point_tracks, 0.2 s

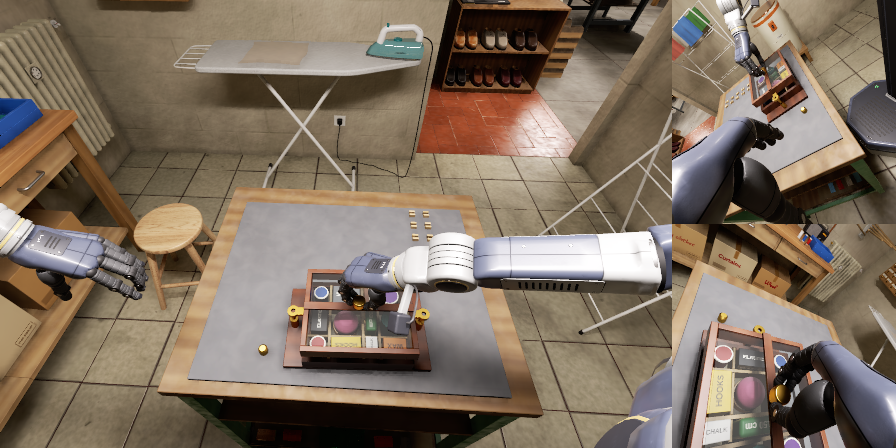R 47 151 632, -4 65 76, -86 -42 31, 18, tips 15 31 124, 23 64 125, 6 64 124, -10 43 56, -22 42 51. L -397 117 551, 0 67 74, -100 4 -4, 96, tips 15 12 123, 21 -106 124, 4 -106 125, -13 -107 122, -28 -104 102. Base. Camera 698, 0 -67 -74
0: (366.2, 266.8, 0.541)
1: (367.7, 305.5, 0.627)
2: (350.7, 296.0, 0.638)
3: (0.015, 0.031, 0.124)
4: (0.023, 0.064, 0.125)
5: (0.006, 0.064, 0.124)
6: (-0.010, 0.043, 0.056)
7: (-0.022, 0.042, 0.051)
10: (54.7, 248.6, 0.462)
11: (64.6, 293.9, 0.548)
12: (135.1, 290.3, 0.553)
13: (0.015, 0.012, 0.123)
14: (0.021, -0.106, 0.124)
15: (0.004, -0.106, 0.125)
16: (-0.013, -0.107, 0.122)
17: (-0.028, -0.104, 0.102)
base: (0.000, 0.000, 0.000)

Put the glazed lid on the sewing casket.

0: (365.7, 268.7, 0.544)
1: (363.7, 305.0, 0.632)
2: (353.7, 299.4, 0.639)
3: (0.017, 0.050, 0.117)
4: (0.021, 0.052, 0.121)
5: (0.006, 0.057, 0.122)
6: (-0.011, 0.042, 0.056)
10: (54.8, 248.6, 0.462)
11: (64.7, 293.9, 0.549)
12: (135.2, 290.3, 0.553)
